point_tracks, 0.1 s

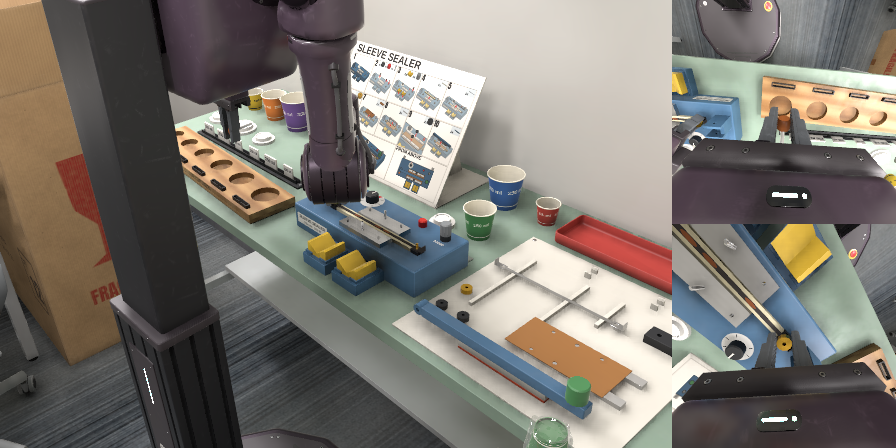R 0 -53 1426, 6 85 52, -99 10 -4, 21. L -222 -191 1465, 6 85 52, -64 -37 68, 17. Base. Camera 779, -6 -85 -52
0: (331.2, 144.5, 1.364)
1: (344.7, 196.4, 1.427)
2: (325.2, 198.3, 1.425)
10: (222.8, 79.2, 1.403)
11: (226.2, 131.0, 1.477)
12: (235.3, 135.8, 1.452)
base: (0.000, 0.000, 0.000)

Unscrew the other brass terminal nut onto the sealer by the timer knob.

0: (332.1, 144.1, 1.365)
1: (339.9, 195.8, 1.430)
2: (331.0, 198.0, 1.424)
10: (222.7, 79.1, 1.403)
11: (228.2, 132.0, 1.472)
12: (233.2, 134.7, 1.458)
